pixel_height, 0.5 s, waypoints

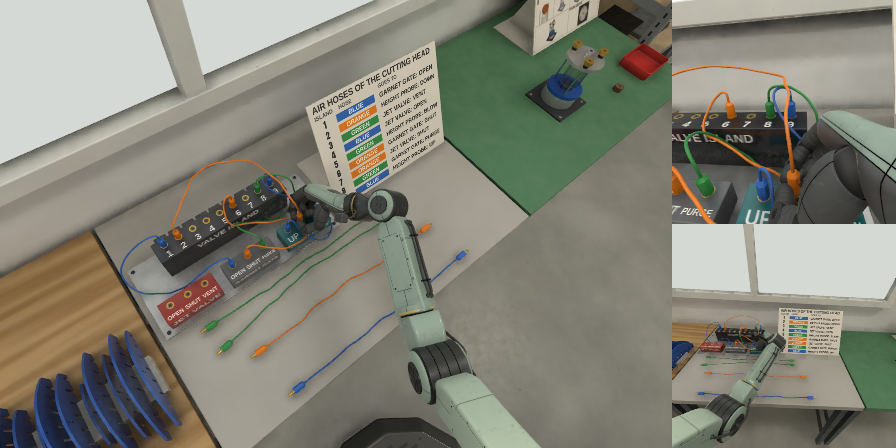R -36 892 474, -57 77 -28, -47 -4 88, 0, tips 22 46 128, 25 67 130, 8 52 90, -13 49 80. Base. Camera 948, 7 88 47, 100 -7 0

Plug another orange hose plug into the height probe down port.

R289223060500500500501t500503498i500499499m501501501r500500500 B500500500
